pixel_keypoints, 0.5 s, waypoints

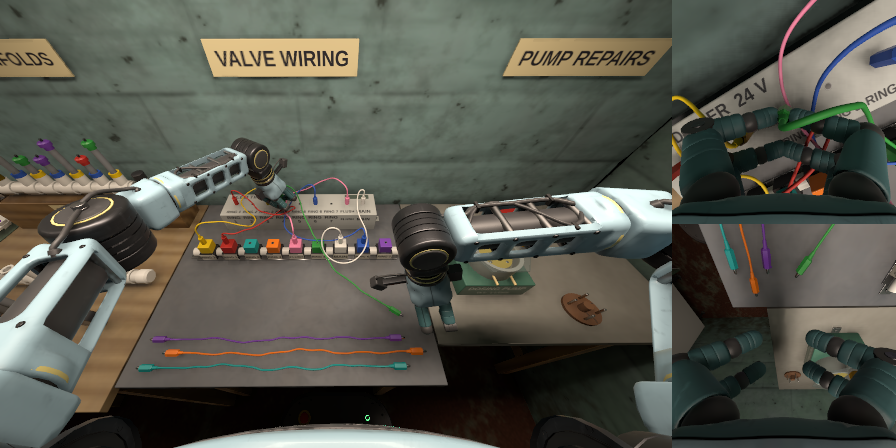R 184 154 444, 34 62 71, 0 -75 66, 37, tips 19 -27 111, 19 27 111, -19 27 111, -19 -27 111. L -179 -66 727, 11 44 89, 87 39 -30, 5, tips 19 10 107, 19 -11 109, -19 -4 106, -19 4 106. Base. Head 0 49. Camera 590, 0 -66 -75

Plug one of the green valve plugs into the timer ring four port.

R588572500t500500500i500500500m500501500r500500500 L431440513446474513443470509t500485486i500524473m500519477r500480477 B500500500
